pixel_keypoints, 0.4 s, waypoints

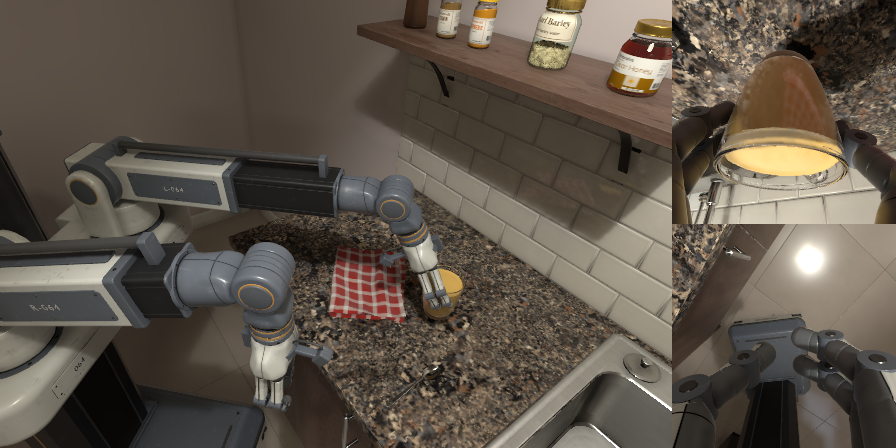R -84 257 644, 1 79 61, -26 59 -76, 11, tips 0 -15 145, 12 14 147, -12 14 146. L 216 132 861, 45 73 51, 8 -61 79, 68, tips 0 43 145, 12 -42 147, -12 -44 147. Camera 744, 2 -79 -61

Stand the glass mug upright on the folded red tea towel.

R438673500450728503442758497t500500500i500500500m500500500 L520485595541527579542559598t500462489i500532493m500530494
